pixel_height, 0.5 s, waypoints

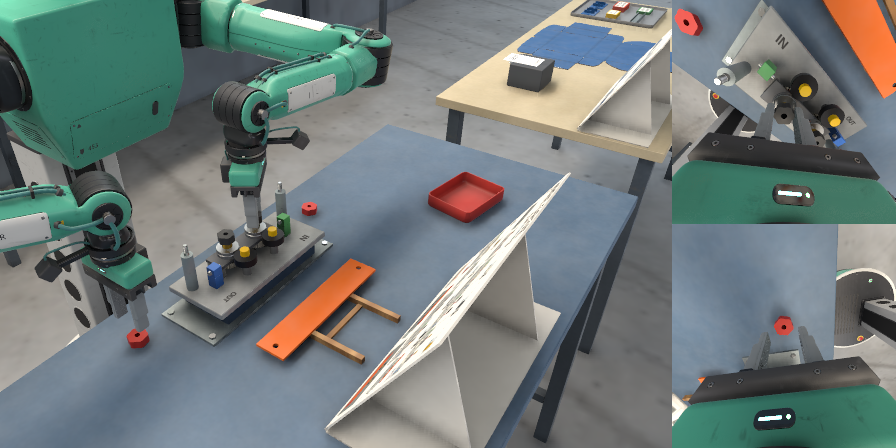R -325 651 682, 0 100 -1, -81 1 58, 42. L -151 600 884, 1 100 0, -2 0 -100, 28. Base. Camera 713, 0 57 82, 100 1 0

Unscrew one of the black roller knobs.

R130315063500500500500 L253215113499371500488 B500500500
